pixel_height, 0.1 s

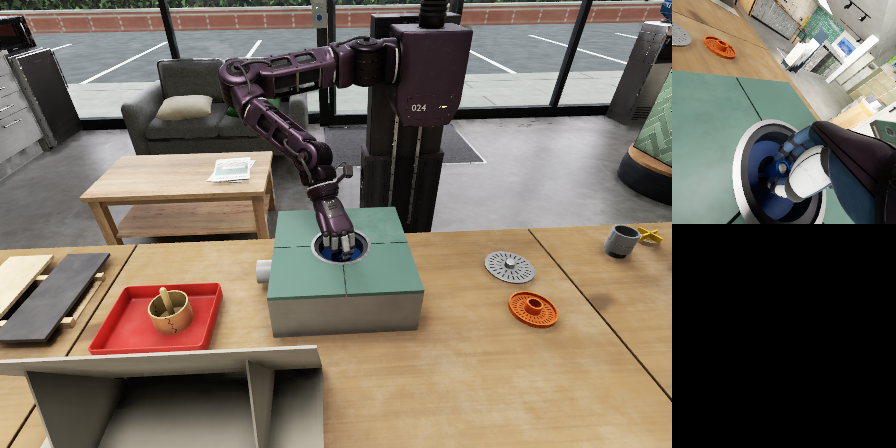R 6 484 596, 0 100 0, 45 0 -89, 19, tips 12 24 105, 20 54 106, 5 55 105, -8 34 56, -18 33 50. Base. Camera 567, -1 57 82, 100 1 0

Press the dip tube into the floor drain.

R340249083500500500483t500504499i500495499m500498499r500500498l501500498 B500500500
